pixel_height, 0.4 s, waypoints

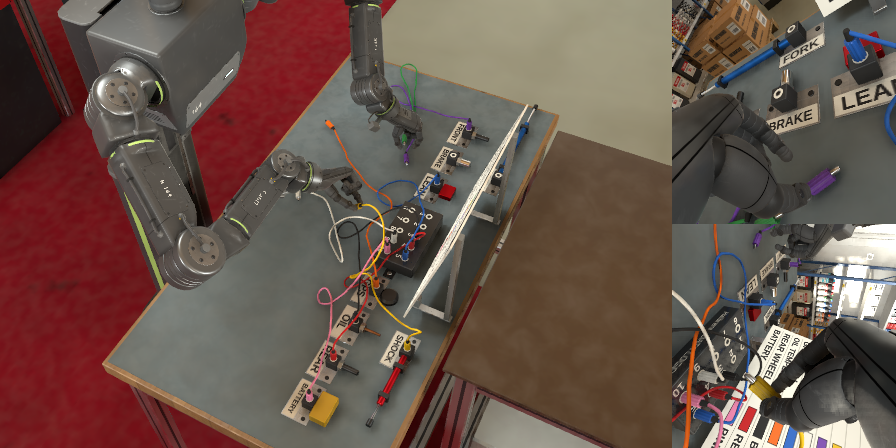R 8 1215 1032, 64 66 -40, 53 0 85, 1, tips 14 29 105, 13 48 106, 6 37 56, -9 35 49, -18 34 45. L 141 1329 1316, 0 100 1, -100 0 -1, 13, tips 13 -22 105, 13 -57 105, 5 -37 62, -9 -34 55, -17 -33 50. Base. Camera 1381, -2 78 63, 100 3 0

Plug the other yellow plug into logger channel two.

R401202109479512470499t501509498i502491497m500500501r500500500l500500500 L407144051500500500501t500500500i499500500m500500499r500500500l500500500 B500500500
